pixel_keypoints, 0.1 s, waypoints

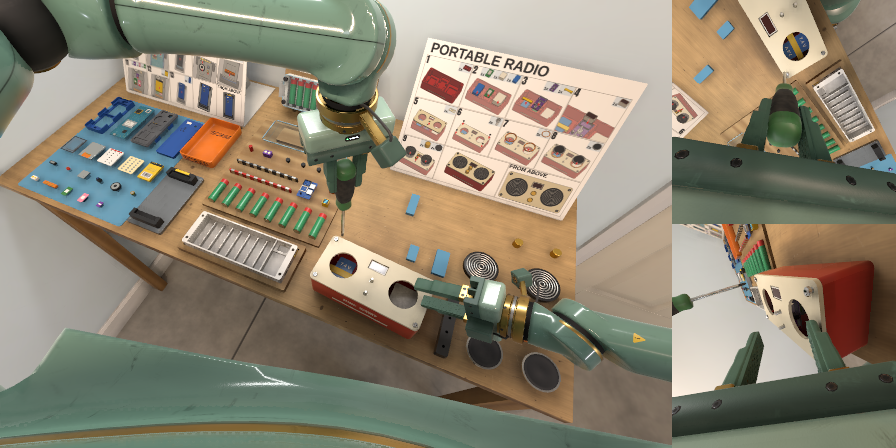R 155 121 552, -81 -13 58, 37 64 67, 49. L 12 -66 482, 0 52 85, -95 26 -16, 28. Base. Camera 637, 0 -53 -85

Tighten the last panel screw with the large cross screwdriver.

R665634503585587501592619506 L539344459518449467542436469 B500500500
